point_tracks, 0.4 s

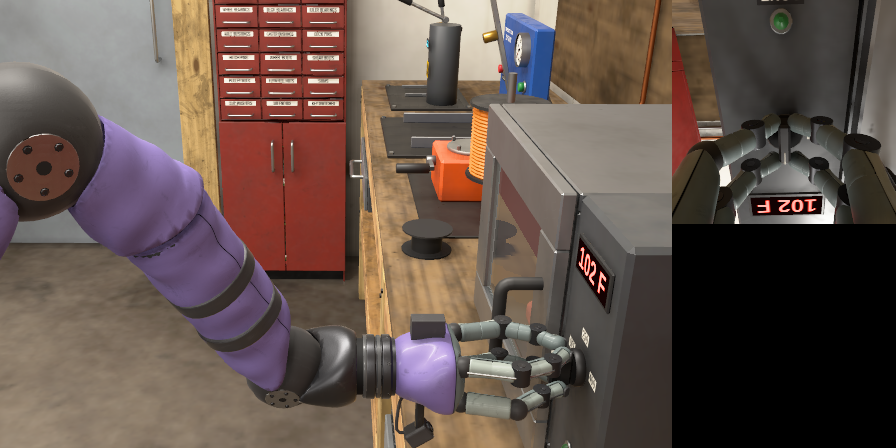R 203 134 700, 100 0 -1, 1 -38 93, 5, tips 19 -10 146, 18 11 146, -18 11 146, -18 -10 146. Camera 1456, 0 -93 -37
0: (423.1, 365.3, 0.701)
1: (554.6, 373.0, 0.688)
2: (547.7, 358.4, 0.711)
3: (0.019, -0.010, 0.146)
4: (0.018, 0.011, 0.146)
5: (-0.018, 0.011, 0.146)
6: (-0.018, -0.010, 0.146)

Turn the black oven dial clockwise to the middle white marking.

0: (422.1, 364.9, 0.700)
1: (554.0, 373.3, 0.687)
2: (546.2, 356.9, 0.713)
3: (0.019, -0.012, 0.147)
4: (0.018, 0.013, 0.147)
5: (-0.018, 0.013, 0.147)
6: (-0.018, -0.012, 0.146)
